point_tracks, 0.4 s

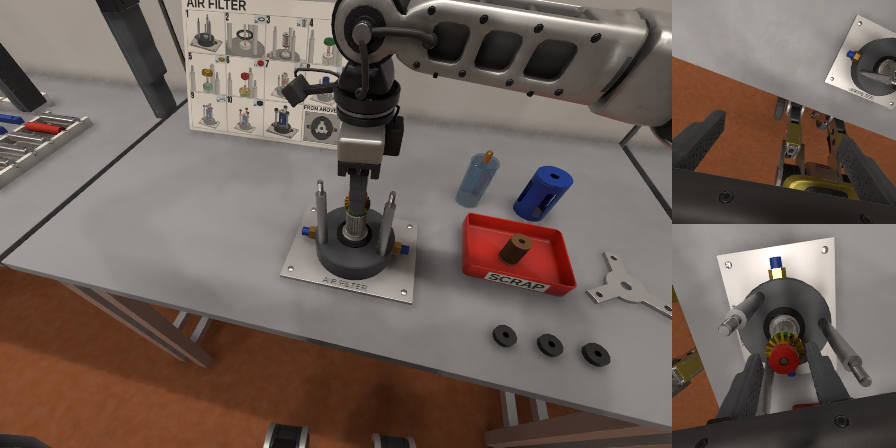R 32 -45 409, 0 65 76, 14 -75 64, 42. L -204 -106 236, 0 64 77, 100 7 -6, 110. Base. Head 5 50. Camera 427, 0 -64 -77
0: (363.8, 112.8, 0.318)
1: (355.4, 207.0, 0.389)
2: (359.3, 177.6, 0.429)
10: (-66.5, -138.3, 0.144)
11: (165.2, 98.4, 0.233)
12: (16.8, 92.1, 0.240)
base: (0.000, 0.000, 0.000)
head: (0.086, 0.873)

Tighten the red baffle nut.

0: (363.4, 112.8, 0.318)
1: (362.5, 206.9, 0.389)
2: (352.7, 177.6, 0.429)
10: (-67.1, -139.1, 0.144)
11: (165.1, 98.1, 0.232)
12: (16.5, 91.8, 0.240)
head: (0.086, 0.871)
